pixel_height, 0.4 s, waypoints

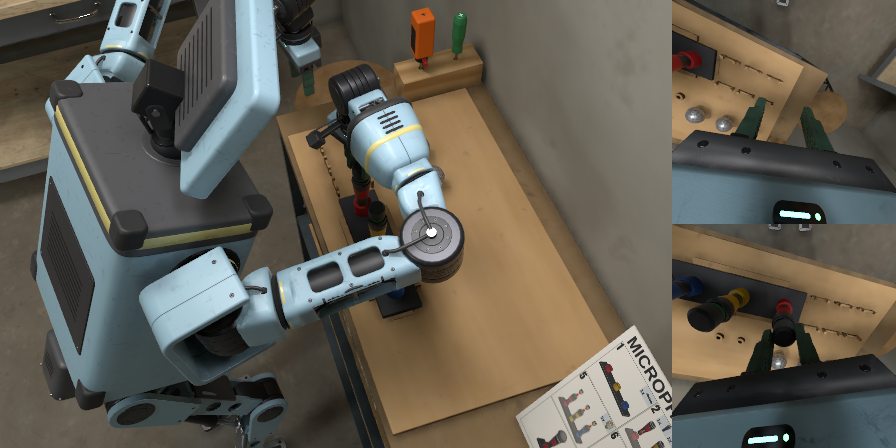R -27 1123 886, 0 100 -1, -68 1 73, 30. L -137 1082 1082, 0 100 0, -47 0 88, 50. Base. Camera 1291, -5 83 56, 100 6 0

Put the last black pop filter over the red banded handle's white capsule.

R359166168500500500519 L301079209 B500500500
